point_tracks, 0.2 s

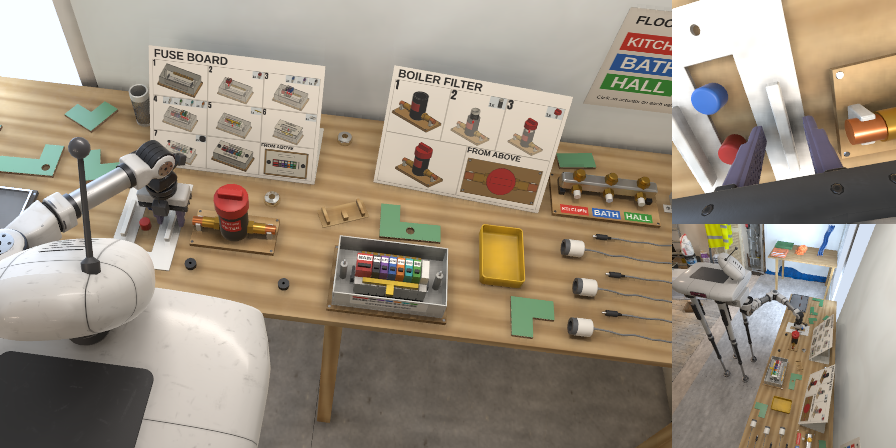R -393 -11 1630, -5 56 83, 99 12 -2, 40. Base. Camera 2237, 5 -56 -83
0: (161.9, 188.1, 1.531)
1: (157.4, 217.0, 1.631)
2: (182.3, 220.1, 1.629)
base: (0.000, 0.000, 0.000)

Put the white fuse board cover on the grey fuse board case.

0: (162.5, 190.1, 1.535)
1: (166.2, 219.8, 1.635)
2: (174.5, 220.8, 1.634)
